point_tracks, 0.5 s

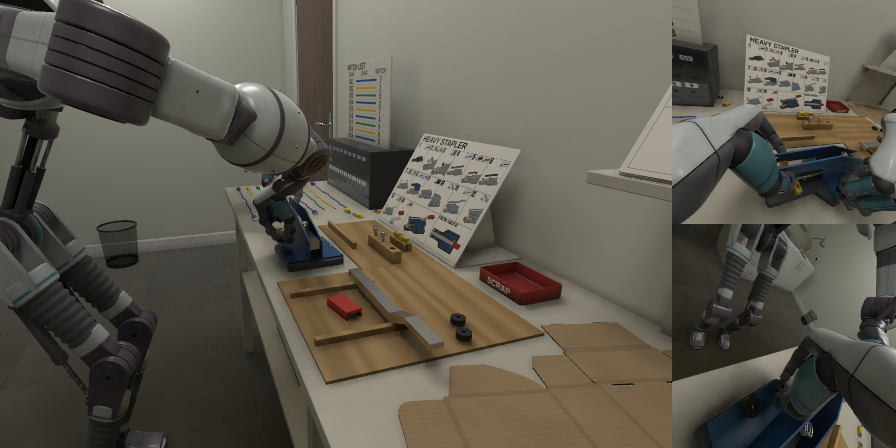R -135 27 1037, 15 86 49, -81 -18 56, 10, tips 22 37 153, 24 79 155, 9 55 83. L -137 -67 1164, 21 88 -43, -95 9 -29, 17, tips 21 -32 153, 23 -84 154, 9 -55 93. Camera 385, 0 -96 -30
0: (269.1, 190.1, 0.978)
1: (284.8, 235.0, 1.028)
2: (275.9, 232.6, 1.045)
3: (0.022, 0.037, 0.153)
4: (0.024, 0.079, 0.155)
5: (0.009, 0.055, 0.083)
10: (278.8, 163.5, 1.216)
11: (278.9, 199.4, 1.159)
12: (292.1, 198.4, 1.170)
13: (0.021, -0.032, 0.153)
14: (0.023, -0.084, 0.154)
15: (0.009, -0.055, 0.093)

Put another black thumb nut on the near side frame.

0: (269.2, 192.9, 0.980)
1: (283.3, 237.2, 1.033)
2: (277.4, 235.6, 1.044)
3: (0.023, 0.042, 0.152)
4: (0.024, 0.075, 0.154)
10: (278.8, 163.5, 1.216)
11: (278.8, 199.5, 1.159)
12: (292.2, 198.5, 1.170)
13: (0.021, -0.031, 0.153)
